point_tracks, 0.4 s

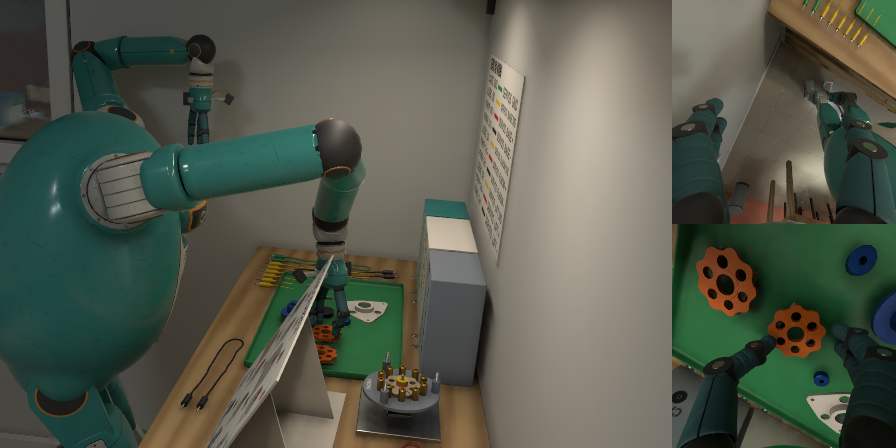R -10 211 1466, 1 98 18, -53 -15 84, 63, tips 0 -17 146, 12 60 147, -12 66 147. L -340 -197 1788, -7 95 31, 34 32 -88, 126, tips 0 75 145, 12 -74 147, -12 -74 147. Base. Camera 691, 7 -95 -31
0: (329.9, 268.6, 1.445)
1: (341.1, 331.0, 1.432)
2: (320.1, 320.2, 1.501)
3: (0.000, -0.017, 0.146)
4: (0.012, 0.060, 0.147)
5: (-0.012, 0.066, 0.147)
10: (199.6, 96.5, 1.750)
11: (204.6, 151.1, 1.724)
12: (194.3, 138.3, 1.853)
13: (0.000, 0.075, 0.145)
14: (0.012, -0.074, 0.147)
15: (-0.012, -0.074, 0.147)
base: (0.000, 0.000, 0.000)

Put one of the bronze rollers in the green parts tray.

0: (330.3, 266.2, 1.441)
1: (341.1, 328.7, 1.428)
2: (320.7, 317.8, 1.498)
3: (0.000, -0.018, 0.146)
4: (0.012, 0.055, 0.147)
5: (-0.012, 0.062, 0.147)
10: (199.5, 96.5, 1.751)
11: (204.5, 151.1, 1.724)
12: (194.2, 138.3, 1.853)
